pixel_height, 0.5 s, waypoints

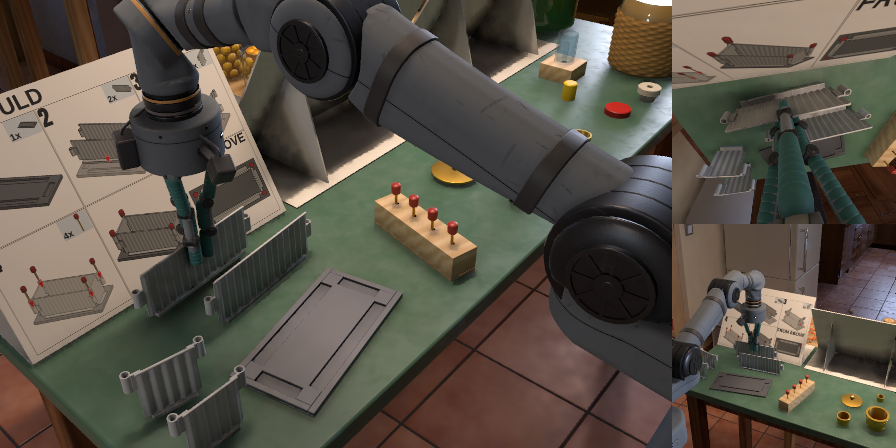R -189 545 715, 0 100 0, 11 0 99, 7. Base. Camera 614, -1 58 81, 100 2 0

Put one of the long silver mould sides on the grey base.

R208211137500500500493 B500499500
